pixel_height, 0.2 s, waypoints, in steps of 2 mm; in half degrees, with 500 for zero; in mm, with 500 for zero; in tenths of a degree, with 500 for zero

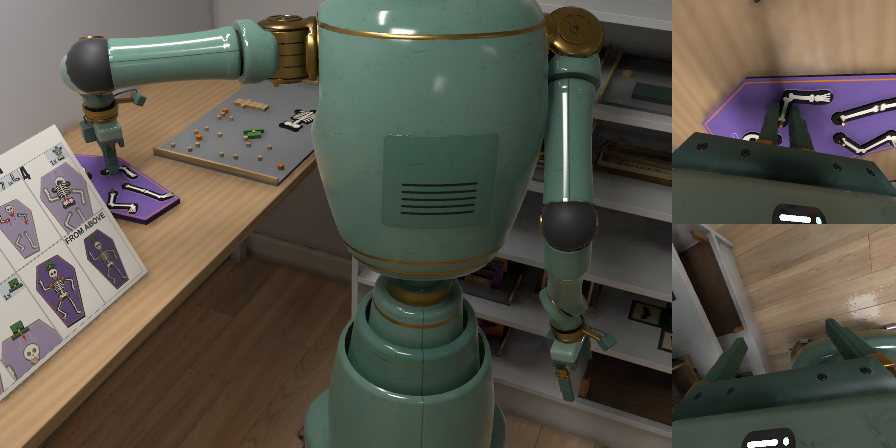R 496 1180 1181, 29 96 1, -50 16 -85, 110. L -481 840 1460, -2 100 6, 47 6 -88, 15. Base. Camera 1648, 0 56 83, 100 0 0

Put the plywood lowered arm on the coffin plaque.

R576373234 L111165404500500500515 B500500500
